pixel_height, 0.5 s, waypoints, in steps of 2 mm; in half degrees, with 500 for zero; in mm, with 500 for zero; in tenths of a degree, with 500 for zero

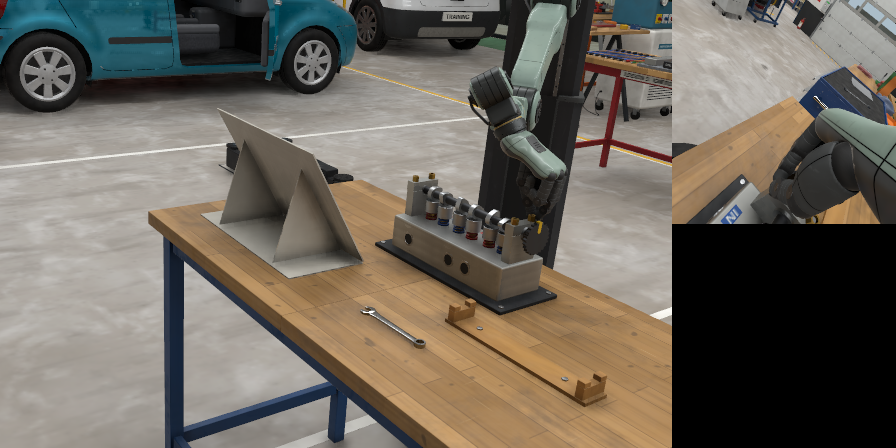R 434 509 1504, 1 100 3, 79 1 -62, 0, tips 22 48 147, 24 63 149, 8 54 76, -14 51 68. Base. Camera 1549, 2 35 94, 100 -7 0

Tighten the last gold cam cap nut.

R532212521497528501501t502533483i505469481m500499501r500499500 B500500500
